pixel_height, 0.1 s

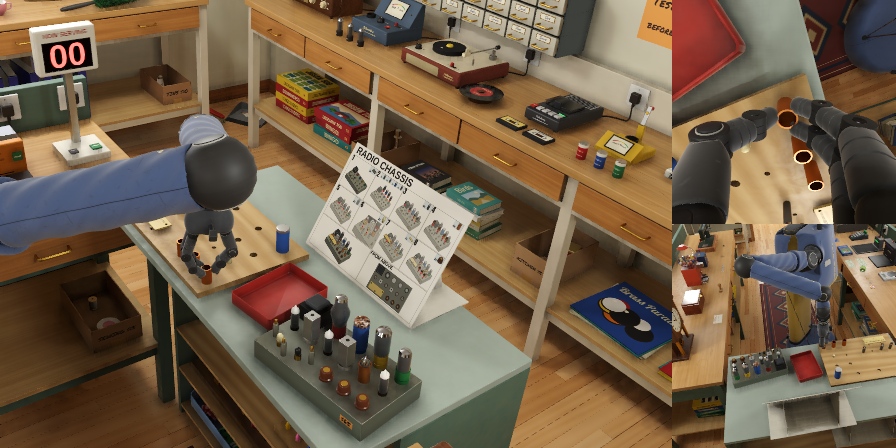R -237 1065 1474, -5 100 3, -98 -4 -19, 12, tips 0 -18 176, 15 16 177, -15 17 178. Base. Camera 1127, 3 53 85, 100 -6 0

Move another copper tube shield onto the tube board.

R207266061500500500504t500498500i500503500m500502500 B500500500
